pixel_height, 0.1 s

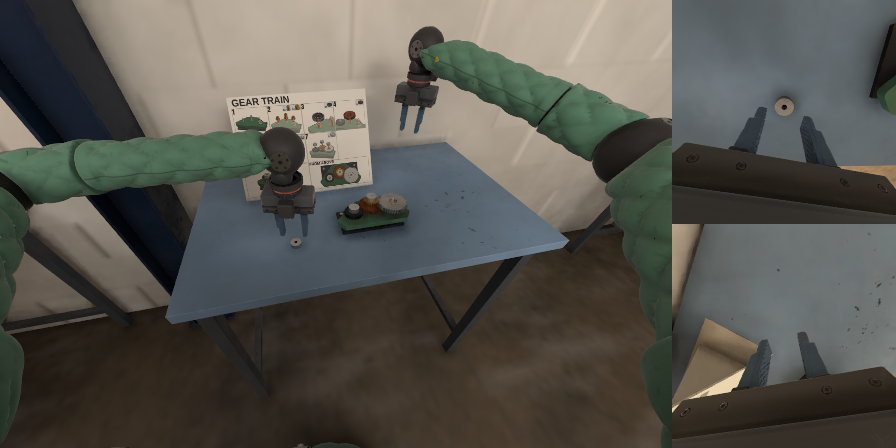R 234 308 785, 0 100 0, 86 0 -51, 35. L -104 425 436, -1 100 0, 100 1 -4, 44. Camera 481, 0 68 73, 100 0 0

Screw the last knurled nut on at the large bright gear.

R409126173 L294233041
